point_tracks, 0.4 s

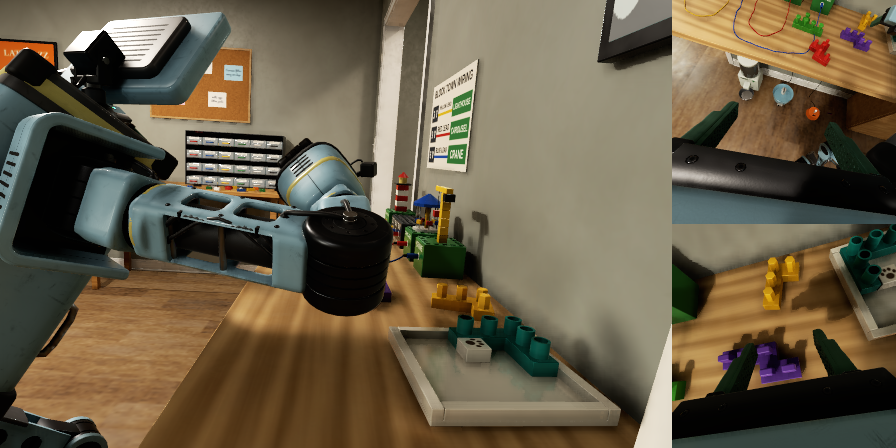R 77 54 757, 64 76 14, 2 16 -99, 71. L -489 -191 1039, 68 71 18, 9 17 -98, 110. Base. Camera 269, 6 -99 -16
0: (335.5, 202.4, 0.740)
1: (374.7, 247.3, 0.802)
2: (381.0, 259.2, 0.712)
10: (101.6, 109.7, 1.018)
11: (128.5, 146.1, 0.975)
12: (148.2, 146.9, 1.103)
base: (0.000, 0.000, 0.000)

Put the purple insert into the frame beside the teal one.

0: (323.4, 216.4, 0.767)
1: (362.6, 259.0, 0.828)
2: (366.6, 271.7, 0.738)
10: (101.7, 109.8, 1.018)
11: (128.5, 146.1, 0.975)
12: (148.3, 146.9, 1.103)
